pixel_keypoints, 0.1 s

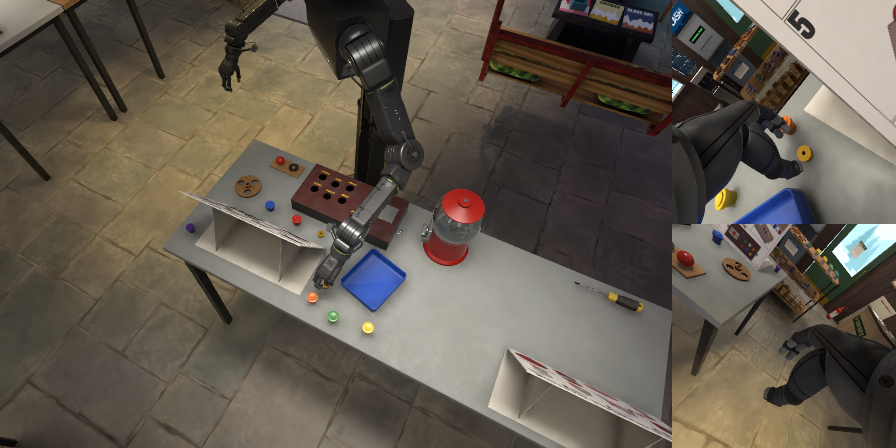R -409 -559 1703, 0 54 84, -47 75 -47, 50, tips 13 8 104, 20 71 106, 5 71 105, -8 34 56, -18 33 50. L -33 173 1348, -1 55 84, 68 -61 41, 42, tips 13 -12 104, 20 -67 106, 5 -66 105, -8 -33 55, -18 -33 50. Base. Camera 2090, 0 -54 -84

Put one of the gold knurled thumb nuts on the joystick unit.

R392253500404283502392300498t500499501i500500500m500500500r500500500l500500500 L488555504496570505481592502t500500500i500501500m500500500r500500500l500500500 B500500500
